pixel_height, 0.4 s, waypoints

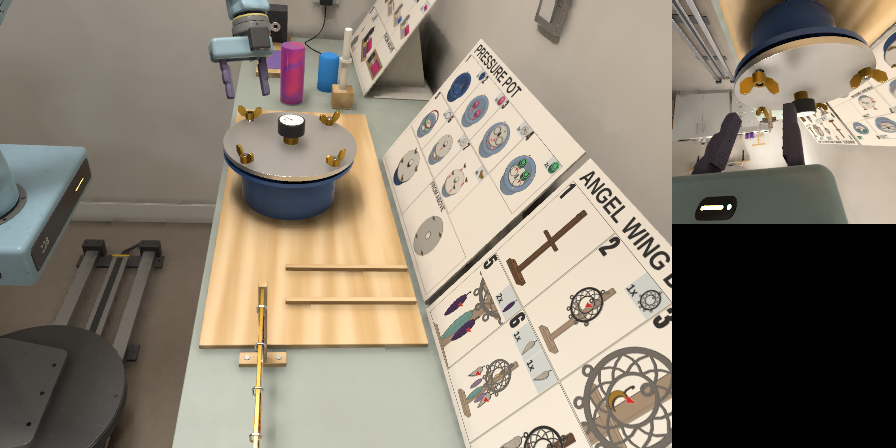R -100 372 869, 23 83 -51, 91 0 41, 51. Base. Camera 549, 5 60 79, 100 -8 0

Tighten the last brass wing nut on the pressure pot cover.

R257088174526460517500 B500500500
